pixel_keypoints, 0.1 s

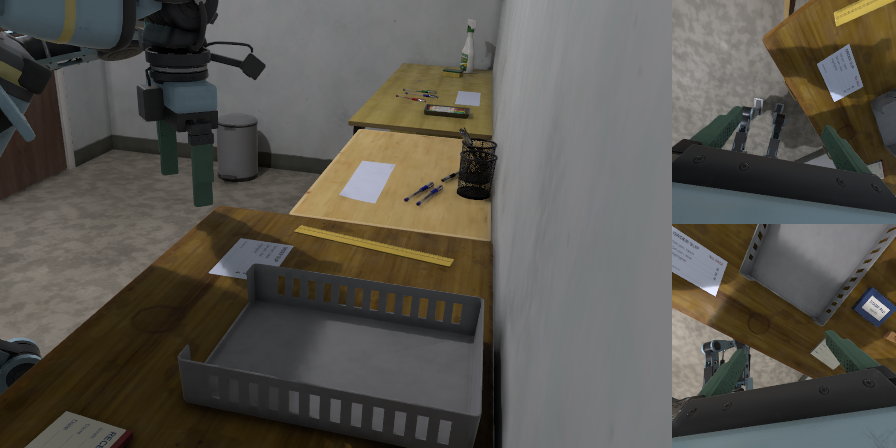R -181 -54 732, -4 92 40, 52 36 -77, 110. L -291 -228 1073, -5 92 40, 52 36 -77, 110. Camera 491, 5 -92 -40

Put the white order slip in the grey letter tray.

R344281500334410498368457503
